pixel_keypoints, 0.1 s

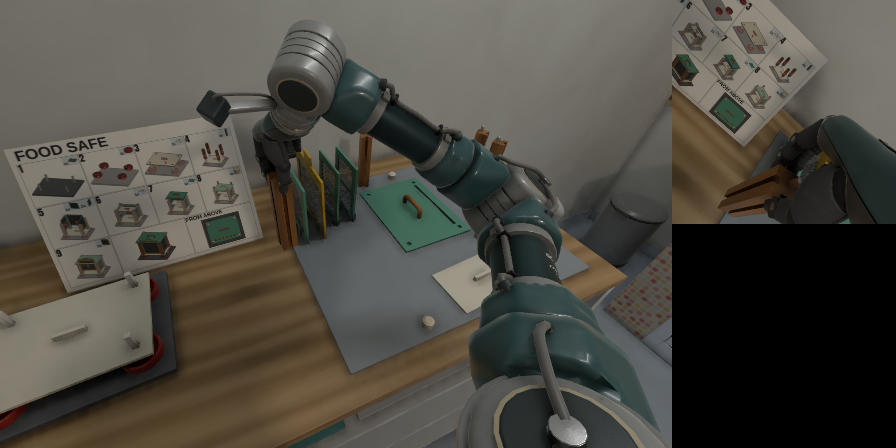R -96 -72 528, 0 74 67, -52 -57 63, 18, tips 15 28 124, 23 61 125, 6 61 125, -10 42 56, -22 42 51. Base. Head -39 42. Camera 566, 0 -74 -67

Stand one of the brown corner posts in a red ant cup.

R419329496434440506430430489t504529489i498485494m499487494r500500500l500500500 B500500500
